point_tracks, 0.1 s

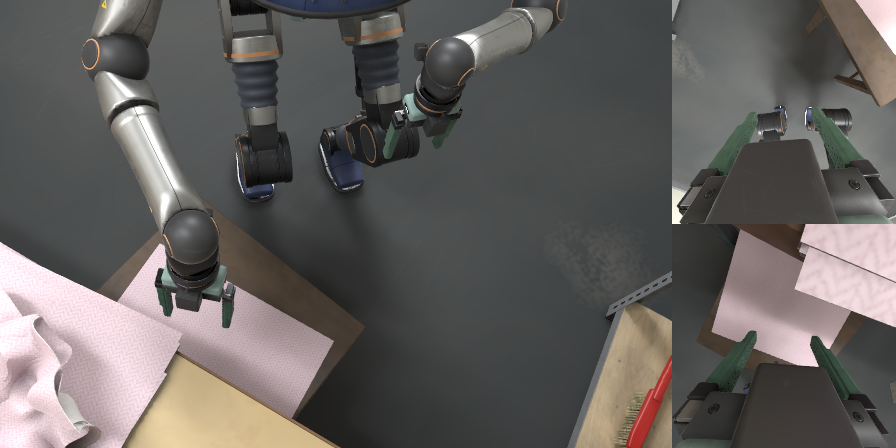R -214 140 982, -15 54 83, -98 -20 -4, 80. L 132 -133 1090, -11 40 91, -95 21 -21, 80. Camera 1629, 11 -40 -91
0: (193.8, 276.8, 0.883)
1: (228.5, 319.8, 0.984)
2: (164.7, 306.9, 0.980)
10: (429.6, 105.6, 0.981)
11: (384.8, 150.7, 1.080)
12: (438.9, 139.9, 1.101)

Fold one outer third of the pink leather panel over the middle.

0: (195.1, 281.8, 0.903)
1: (229.0, 323.4, 1.004)
2: (166.5, 310.8, 1.000)
10: (426.1, 113.6, 1.001)
11: (382.4, 157.1, 1.100)
12: (435.6, 146.3, 1.121)
